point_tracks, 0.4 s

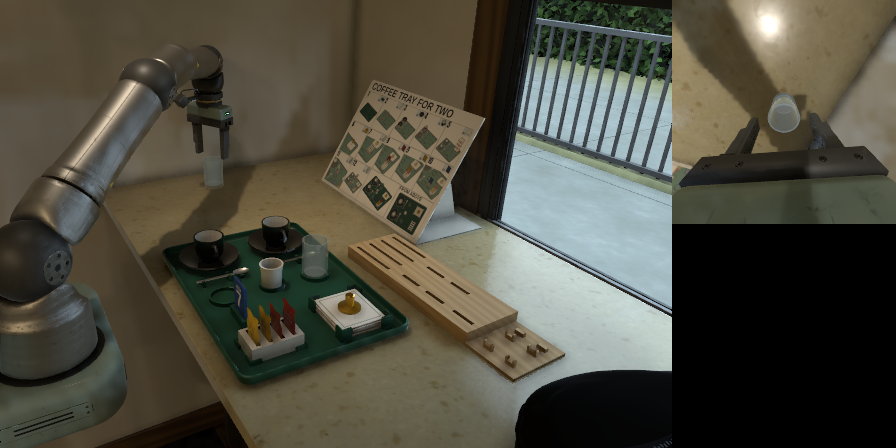R -318 -187 1458, -4 90 43, -87 -24 43, 72. Base. Camera 566, 3 -90 -43
0: (208.1, 103.6, 1.407)
1: (225.0, 153.5, 1.438)
2: (197.1, 146.8, 1.478)
base: (0.000, 0.000, 0.000)

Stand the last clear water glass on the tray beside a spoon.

0: (208.5, 115.8, 1.419)
1: (225.4, 164.9, 1.450)
2: (197.8, 158.2, 1.490)
